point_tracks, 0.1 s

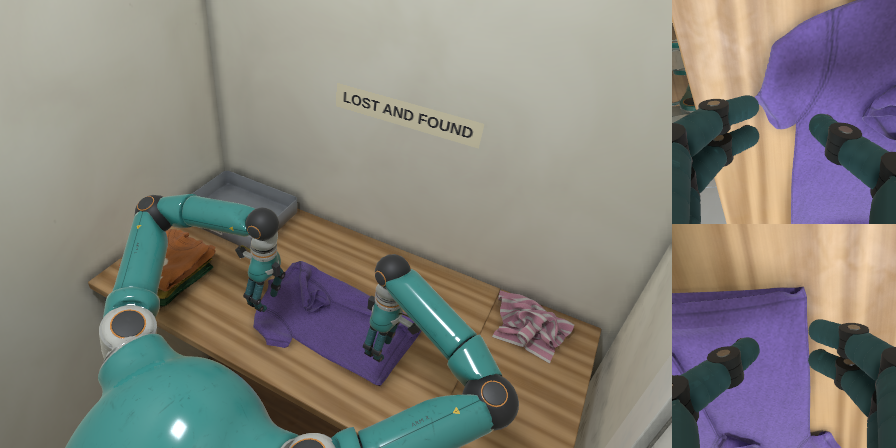R 106 280 1198, -3 78 62, -58 50 -65, 33, tips 0 -26 146, 12 25 147, -12 25 147. L -171 182 1287, -4 78 63, 58 -49 65, 34, tips 0 26 145, 12 -25 147, -12 -25 147. Base. Camera 1885, 4 -78 -63
0: (386.4, 309.4, 1.123)
1: (387.3, 337.4, 1.216)
2: (375.3, 352.4, 1.181)
3: (0.000, -0.026, 0.146)
4: (0.012, 0.025, 0.147)
5: (-0.012, 0.025, 0.147)
10: (263.7, 261.3, 1.212)
11: (272.9, 290.7, 1.304)
12: (258.4, 303.4, 1.270)
13: (0.000, 0.026, 0.145)
14: (0.012, -0.025, 0.147)
15: (-0.012, -0.025, 0.147)
base: (0.000, 0.000, 0.000)

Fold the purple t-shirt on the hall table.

0: (386.0, 310.8, 1.124)
1: (386.9, 338.7, 1.216)
2: (374.9, 353.6, 1.182)
10: (263.8, 262.5, 1.213)
11: (273.2, 291.9, 1.305)
12: (258.4, 304.4, 1.271)
14: (0.012, -0.025, 0.146)
